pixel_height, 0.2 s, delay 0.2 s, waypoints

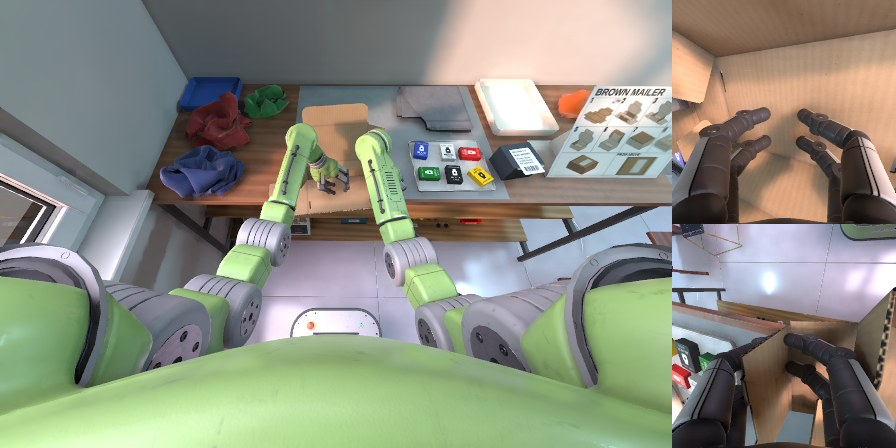R 198 689 458, 40 92 4, -91 40 -9, 0, tips 18 -9 144, 18 7 143, -18 9 144, -18 -9 144. L 9 700 493, 42 91 1, -91 42 -1, 29, tips 19 22 145, 18 -23 147, -18 -23 147, -18 23 146. Base. Head 0 64. Camera 725, 0 90 44, 100 0 0

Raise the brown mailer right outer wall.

R391192037502500483499t500501500i500500501m500497499r500502500 L338188015499500500512t500513504i500500500m500500500r500503501 B500500500 E497500
